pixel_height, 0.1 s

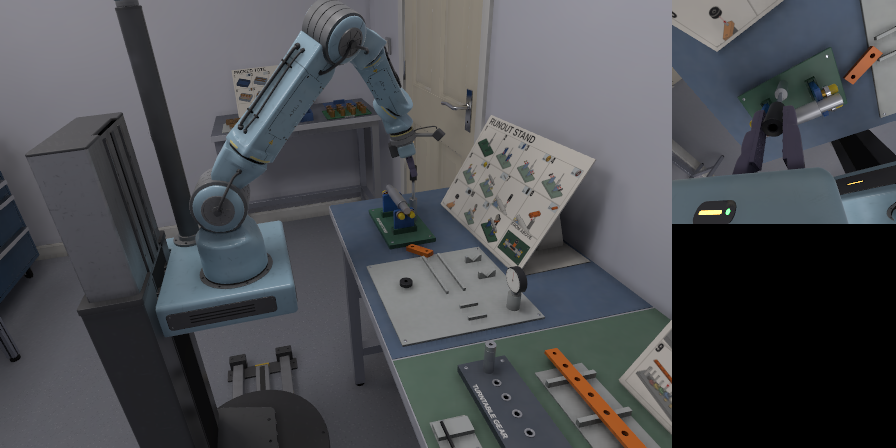R 175 447 1129, 26 96 -2, -8 0 -100, 19. Base. Camera 611, -4 46 89, 100 8 0

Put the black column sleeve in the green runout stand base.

R413171161500500500490 B500500500
